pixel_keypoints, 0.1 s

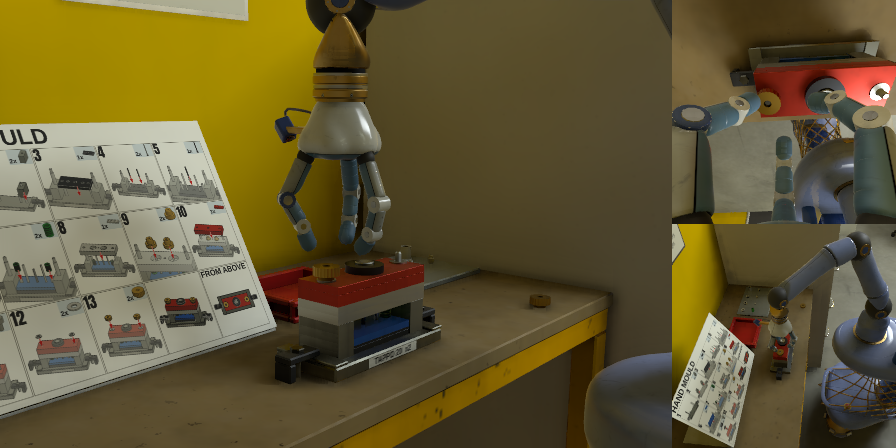R 3 14 838, -1 98 17, 96 -4 27, 51, tips 0 -34 147, 29 17 147, -29 17 147. Base. Camera 295, 1 -99 -16

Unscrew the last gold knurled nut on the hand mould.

R491361489459527493519525482t500500500i500500500m500499500 B500500500
